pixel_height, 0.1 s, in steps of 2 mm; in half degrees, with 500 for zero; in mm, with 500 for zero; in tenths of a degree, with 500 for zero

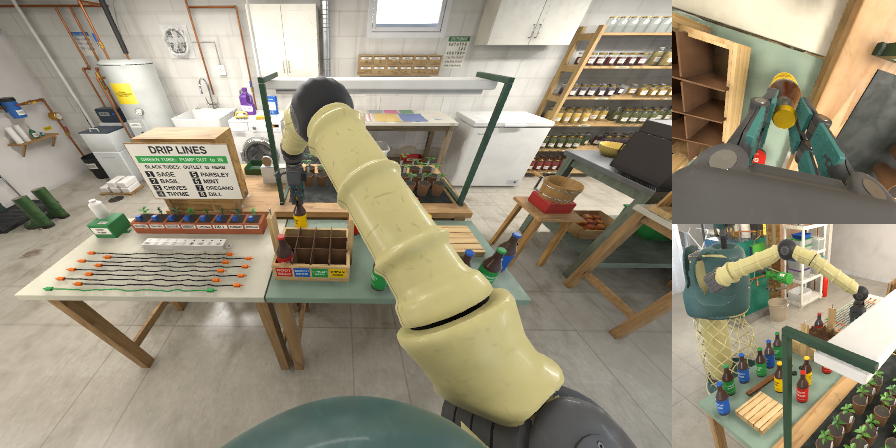R -171 538 860, 0 100 0, 3 0 100, 26. Base. Camera 1514, 0 62 78, 100 0 0

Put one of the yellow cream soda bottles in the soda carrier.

R297195494500500500474 B500500500
